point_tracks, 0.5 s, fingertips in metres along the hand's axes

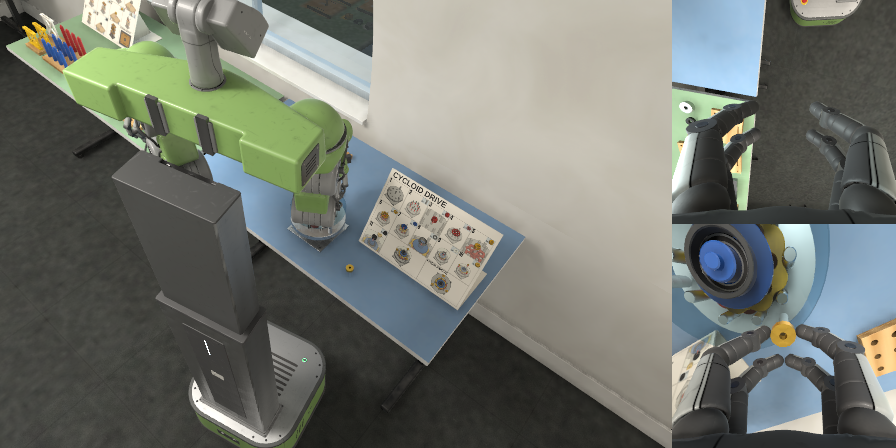R -2 -136 1802, -3 63 78, -37 -73 57, 26, tips 18 -21 147, 18 21 147, -18 8 143, -18 -8 143. L -609 -304 1641, -3 62 78, -51 66 -55, 56, tips 19 36 146, 18 -36 146, -18 -36 146, -18 36 146. Base. Camera 1462, 4 -62 -78
0: (335.5, 160.6, 1.709)
1: (336.8, 189.5, 1.789)
2: (332.0, 180.5, 1.816)
3 thumb: (0.018, -0.021, 0.147)
4 index: (0.018, 0.021, 0.147)
5 middle: (-0.018, 0.008, 0.143)
6 ring: (-0.018, -0.008, 0.143)
10: (137.1, 99.2, 1.547)
11: (138.7, 135.9, 1.620)
12: (155.4, 122.7, 1.662)
13 thumb: (0.019, 0.036, 0.146)
14 index: (0.018, -0.036, 0.146)
15 middle: (-0.018, -0.036, 0.146)
16 ring: (-0.018, 0.036, 0.146)
base: (0.000, 0.000, 0.000)

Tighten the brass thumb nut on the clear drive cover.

0: (330.7, 158.1, 1.715)
1: (337.2, 182.6, 1.810)
2: (322.4, 182.3, 1.808)
3 thumb: (0.018, -0.025, 0.147)
4 index: (0.018, 0.024, 0.147)
5 middle: (-0.018, 0.023, 0.146)
6 ring: (-0.018, -0.023, 0.146)
10: (137.2, 99.2, 1.547)
11: (138.7, 135.9, 1.620)
12: (155.5, 122.7, 1.662)
